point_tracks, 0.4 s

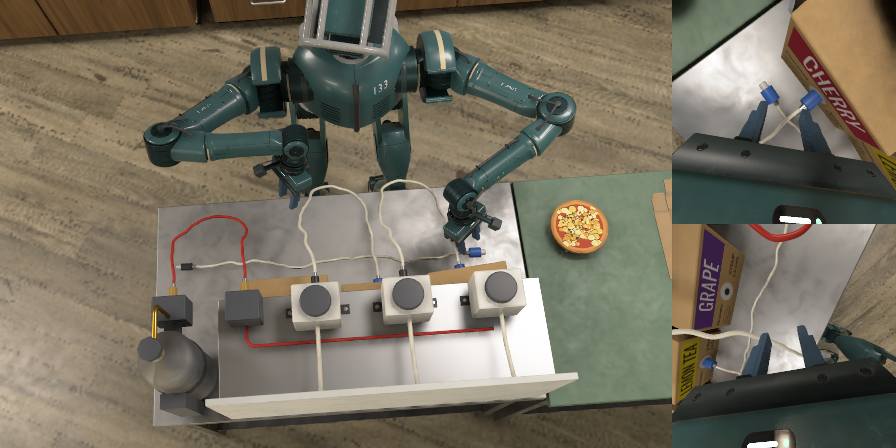R -122 -66 1761, -13 60 79, -59 -69 43, 37. L 343 48 1783, 26 56 79, -69 68 -26, 44. Base. Camera 1804, -2 -35 -94
0: (291.2, 165.7, 1.667)
1: (293.6, 204.8, 1.749)
2: (281.0, 189.7, 1.774)
10: (463.0, 215.2, 1.689)
11: (460.1, 250.3, 1.775)
12: (476.1, 233.3, 1.792)
base: (0.000, 0.000, 0.000)

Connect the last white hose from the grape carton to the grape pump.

0: (263.1, 180.8, 1.711)
1: (259.0, 215.2, 1.799)
2: (252.0, 196.9, 1.822)
10: (462.7, 213.6, 1.685)
11: (464.5, 247.8, 1.772)
12: (476.4, 227.8, 1.791)
